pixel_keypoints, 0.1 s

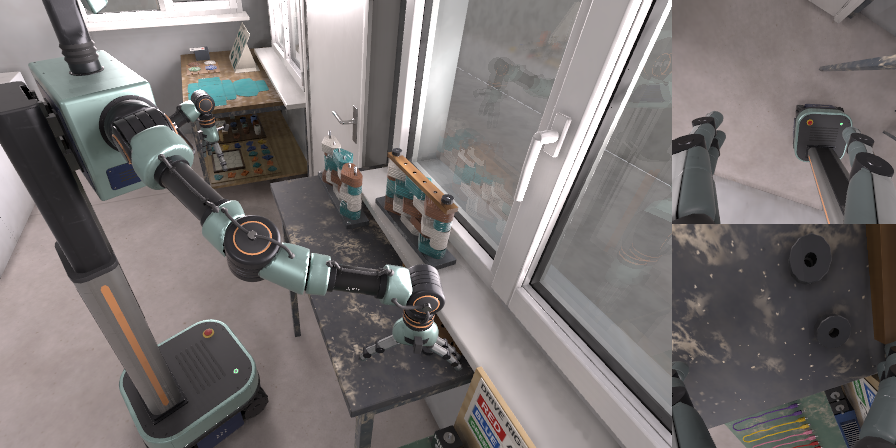R 161 304 869, 1 78 62, 100 3 -4, 126, tips 0 -102 126, 12 103 128, -12 101 129. L -475 -253 1560, 0 78 62, 65 47 -59, 126, tips 0 75 145, 12 -74 147, -12 -74 147. Base. Camera 782, 0 -78 -62

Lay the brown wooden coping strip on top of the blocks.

R577657496538710488603705504t500500500i500500500m500501499 L373361500388414500371393500 B500500500
